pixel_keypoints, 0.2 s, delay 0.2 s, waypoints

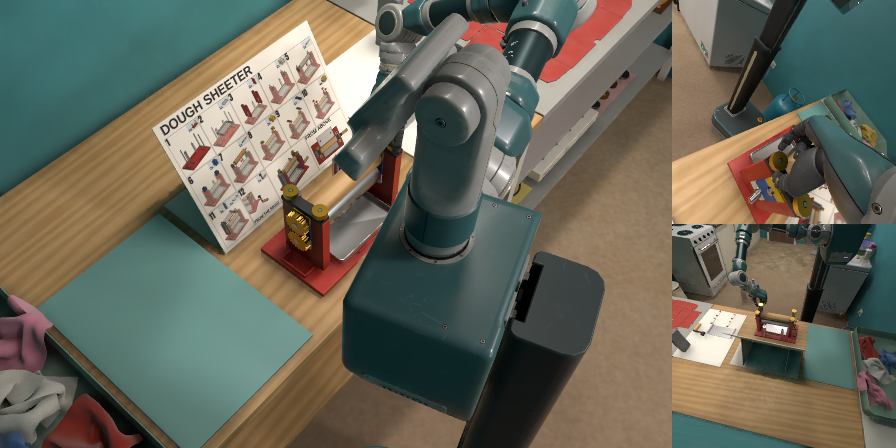R 113 -160 1405, 0 61 80, -18 78 -60, 19, tips 10 22 124, 20 68 125, 6 44 69, -10 42 61, -22 41 55. Base. Camera 1220, 0 -60 -80

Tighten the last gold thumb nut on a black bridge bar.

R561307499557370496557382503t492514500i509487499m500500500r500500500l501500499 B500500500
